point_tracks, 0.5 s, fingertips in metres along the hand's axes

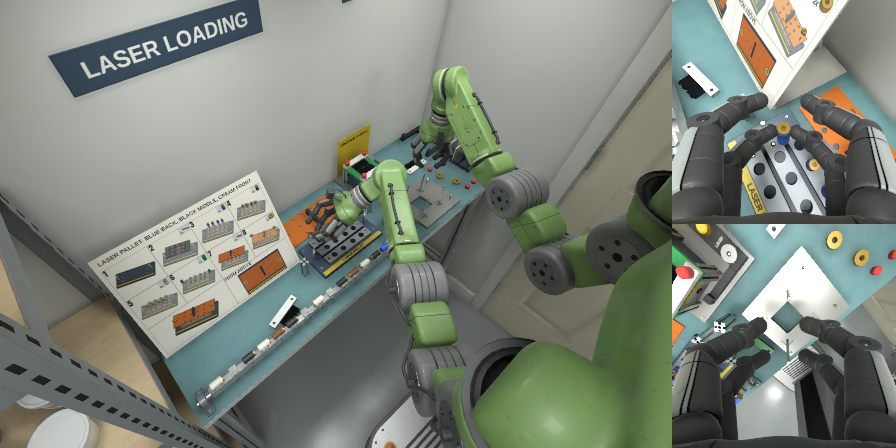R 280 -193 1062, 0 58 81, 100 2 -1, 30, tips 19 -23 146, 18 23 146, -18 23 146, -18 -23 146. L -57 16 975, -75 52 42, -20 -77 61, 30, tips 18 23 147, 18 -23 147, -18 -14 148, -18 14 148. Base. Camera 874, 0 -62 -78
0: (437.1, 127.5, 0.965)
1: (419.3, 159.1, 1.063)
2: (435.9, 159.5, 1.062)
3 thumb: (0.019, -0.023, 0.146)
4 index: (0.018, 0.023, 0.146)
5 middle: (-0.018, 0.023, 0.146)
6 ring: (-0.018, -0.023, 0.146)
10: (347.4, 205.2, 0.925)
11: (313.1, 221.7, 0.990)
12: (316.1, 235.8, 0.960)
13 thumb: (0.018, 0.023, 0.147)
14 index: (0.018, -0.023, 0.147)
15 middle: (-0.018, -0.014, 0.148)
16 ring: (-0.018, 0.014, 0.148)
base: (0.000, 0.000, 0.000)

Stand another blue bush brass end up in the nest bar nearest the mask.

0: (437.0, 127.7, 0.965)
1: (419.4, 159.4, 1.063)
2: (435.8, 159.7, 1.062)
4 index: (0.018, 0.022, 0.147)
5 middle: (-0.018, 0.023, 0.147)
6 ring: (-0.018, -0.023, 0.147)
10: (352.9, 212.0, 0.982)
11: (316.3, 222.0, 1.039)
12: (317.6, 235.5, 1.007)
15 middle: (-0.018, -0.008, 0.146)
16 ring: (-0.018, 0.007, 0.145)
